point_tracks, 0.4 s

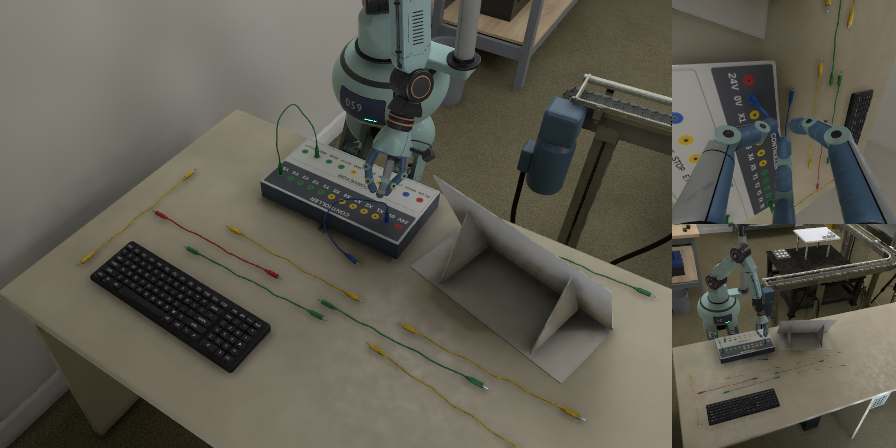R 102 -80 1460, -24 90 36, -86 -3 -50, 17, tips 0 -16 147, 14 8 147, -14 8 147. Base. Camera 1147, 0 -70 -71
0: (393.7, 139.0, 1.417)
1: (386.0, 188.9, 1.470)
2: (372.8, 187.9, 1.451)
3: (0.000, -0.016, 0.147)
4: (0.014, 0.008, 0.147)
5: (-0.014, 0.008, 0.147)
base: (0.000, 0.000, 0.000)

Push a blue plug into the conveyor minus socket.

0: (363.8, 149.6, 1.405)
1: (372.2, 198.1, 1.461)
2: (356.5, 199.3, 1.458)
3: (0.000, -0.016, 0.146)
4: (0.015, 0.008, 0.146)
5: (-0.014, 0.009, 0.147)
